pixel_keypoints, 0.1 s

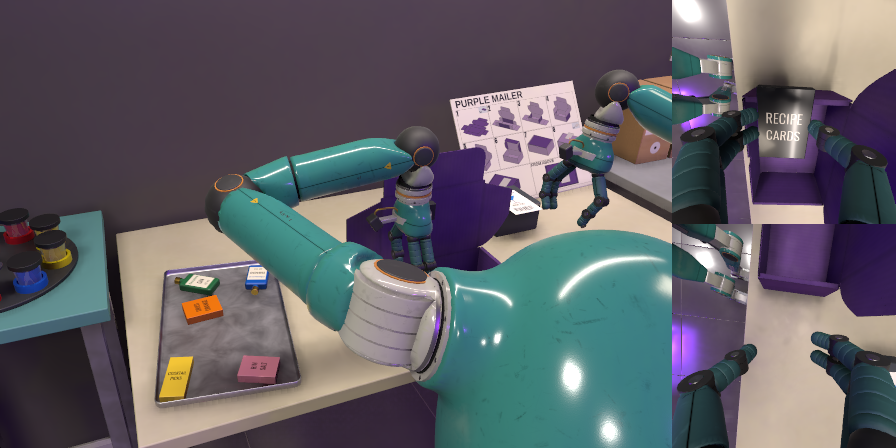R 444 -26 1125, -23 89 39, -51 -45 73, 60, tips 0 -39 145, 12 37 146, -12 38 147. L 128 85 1048, -1 88 48, -35 -45 82, 53, tips 0 35 145, 12 -35 147, -12 -35 147. Base. Camera 713, -1 -88 -48

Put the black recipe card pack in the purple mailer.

R752390500746492498711463501t500500500i500500500m500500500 L605469525592544518607567531t500485497i500512498m500513498 B500500500
